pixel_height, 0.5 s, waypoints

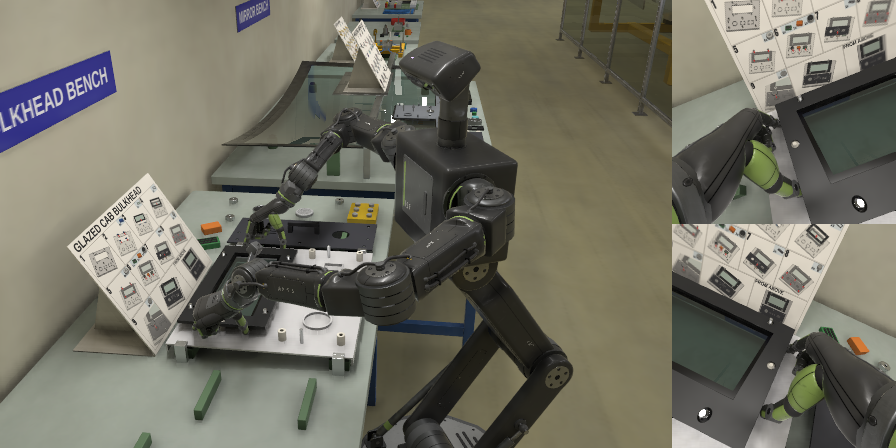R -208 787 1499, -3 94 -33, -100 0 10, 64, tips 18 -7 123, 16 102 125, 7 43 74, -10 41 66, -21 39 59. L -263 790 1128, 4 94 34, 99 -1 -10, 67, tips 12 7 123, 16 -105 124, 6 -43 74, -10 -40 66, -22 -39 60. Base. Camera 846, -1 43 90, 100 1 0

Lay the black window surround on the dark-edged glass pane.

R264237086499497501504t497496501i506503499m500500500r500500499l500500500 L217319084501499501499t508500500i499500500m500500501r500500501l500500501 B500500500
